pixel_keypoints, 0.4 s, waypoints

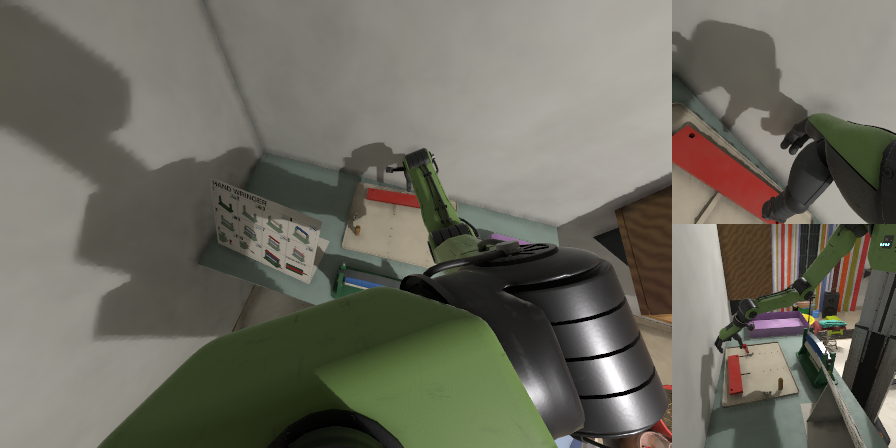R 288 -174 878, 20 51 84, 22 -86 46, 74, tips 15 2 124, 23 91 126, 6 91 125, -10 40 66. Base. Camera 874, 0 -44 -90

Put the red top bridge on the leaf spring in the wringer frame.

R570415566567457564569434555t500500500i501500500m500499499r500500500 B500500500
